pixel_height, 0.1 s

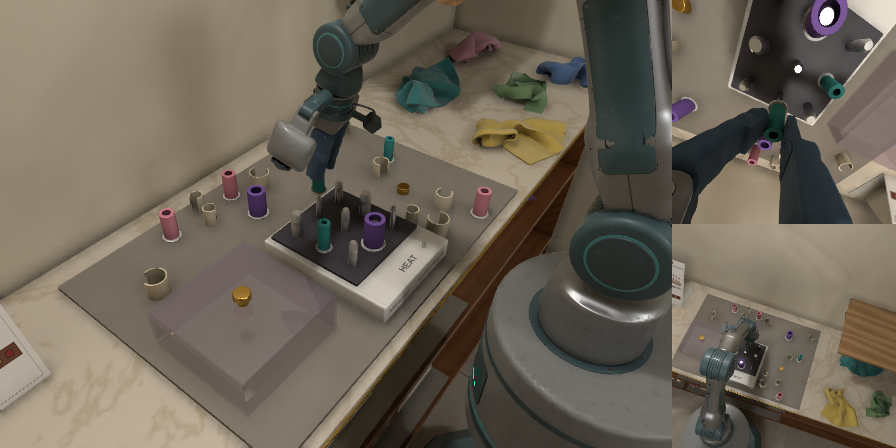R -28 551 794, -19 98 9, -46 -1 -89, 21. Camera 727, 1 65 76, 100 -1 0

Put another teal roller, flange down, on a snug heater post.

R317172171500500502479
